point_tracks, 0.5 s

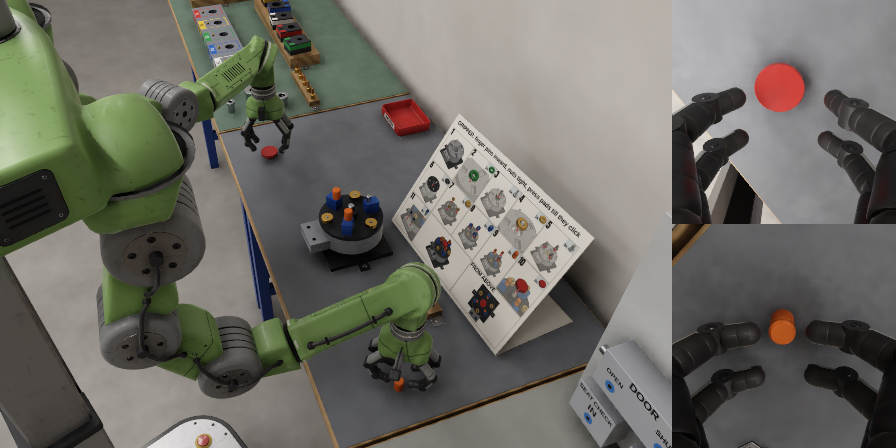R 122 286 1137, 0 72 70, -96 -20 20, 29, tips 18 -23 130, 18 23 131, -18 23 131, -18 -22 130. L -177 -212 1588, 1 72 70, 99 7 -8, 58, tips 19 37 147, 18 -36 147, -18 -37 146, -18 37 146. Base. Camera 1012, -1 -72 -70
0: (404.7, 337.5, 1.054)
1: (412.5, 378.0, 1.133)
2: (386.9, 371.6, 1.142)
3: (0.018, -0.023, 0.130)
4: (0.018, 0.023, 0.131)
5: (-0.018, 0.023, 0.131)
6: (-0.018, -0.022, 0.130)
10: (263.8, 103.4, 1.505)
11: (282.4, 143.3, 1.585)
12: (253.3, 141.6, 1.592)
13: (0.019, 0.037, 0.147)
14: (0.018, -0.036, 0.147)
15: (-0.018, -0.037, 0.146)
16: (-0.018, 0.037, 0.146)
base: (0.000, 0.000, 0.000)

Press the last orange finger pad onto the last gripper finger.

0: (403.6, 339.8, 1.059)
1: (411.5, 379.4, 1.138)
2: (386.8, 373.3, 1.148)
3: (0.018, -0.021, 0.130)
4: (0.018, 0.020, 0.131)
5: (-0.018, 0.020, 0.131)
6: (-0.018, -0.020, 0.130)
10: (263.6, 103.4, 1.505)
11: (282.4, 143.3, 1.585)
12: (253.1, 141.5, 1.591)
14: (0.018, -0.037, 0.146)
